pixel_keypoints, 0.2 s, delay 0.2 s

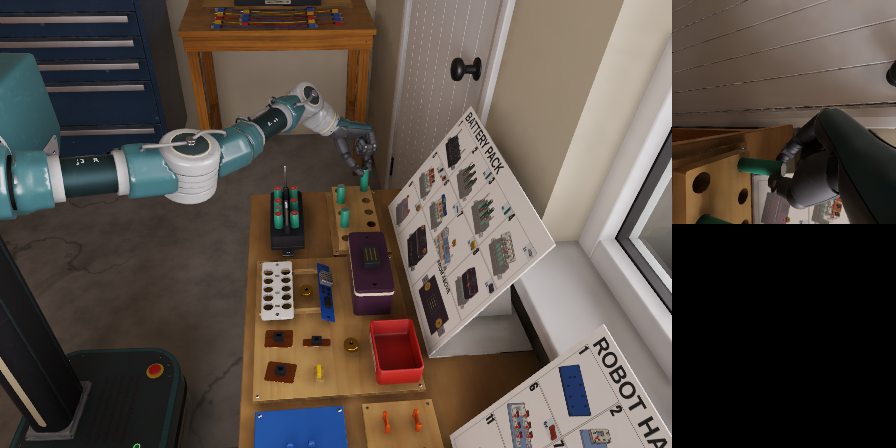R 66 -129 1190, 41 88 25, 67 -48 58, 4, tips 15 32 124, 16 60 126, 7 44 68, -10 40 60, -21 40 54. Camera 758, 2 -76 -65

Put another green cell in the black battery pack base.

R503304459524382462528377459t502518494i503482493m500500496r500501497l500501497
